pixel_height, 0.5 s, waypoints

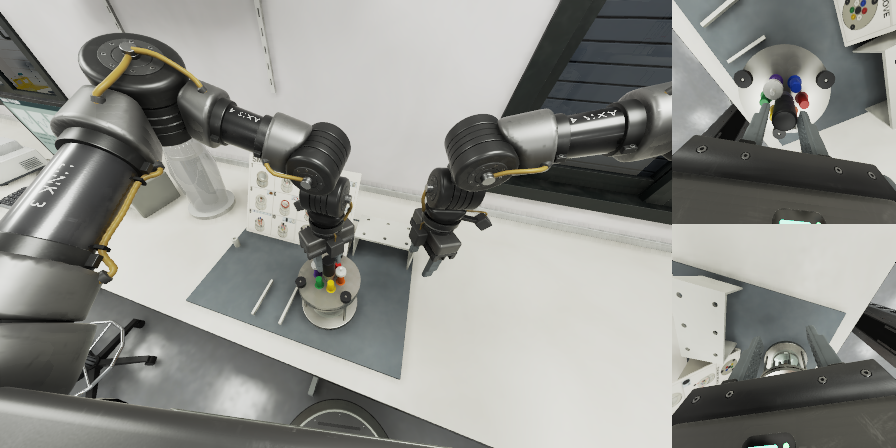R 202 443 312, 0 100 0, 19 0 -98, 60. L -19 455 314, 0 100 0, 86 0 50, 39. Base. Camera 683, 0 72 70, 100 0 0

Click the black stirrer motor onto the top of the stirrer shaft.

R420259240500500500500 L325250258500500500505 B500500499
